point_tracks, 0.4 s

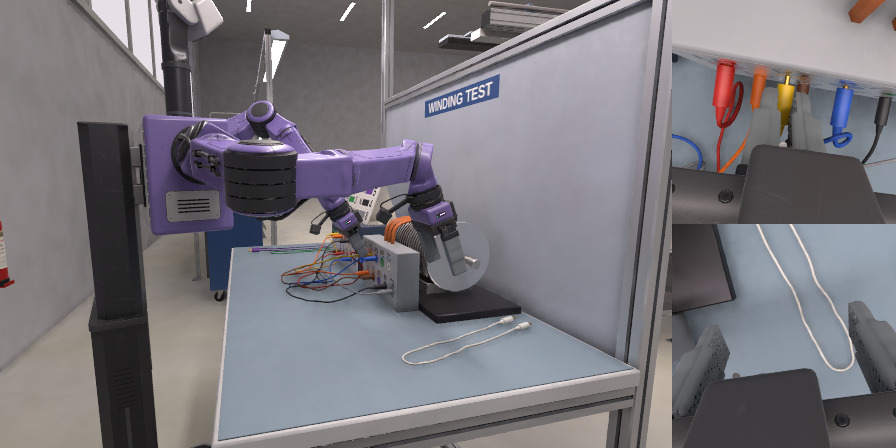R 218 75 754, 34 92 21, 21 14 -97, 94. L 74 79 1085, 48 84 24, 24 14 -96, 11. Base. Camera 351, -1 -99 -14
0: (426.3, 204.7, 0.730)
1: (430.8, 253.9, 0.809)
2: (458.7, 267.3, 0.699)
10: (340.7, 215.2, 1.056)
11: (362.2, 251.5, 1.070)
12: (358.8, 249.3, 1.100)
base: (0.000, 0.000, 0.000)

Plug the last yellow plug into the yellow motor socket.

0: (426.9, 205.1, 0.730)
1: (431.3, 254.2, 0.810)
2: (459.2, 267.6, 0.700)
10: (345.8, 215.2, 1.060)
11: (367.0, 250.7, 1.080)
12: (364.7, 249.3, 1.099)
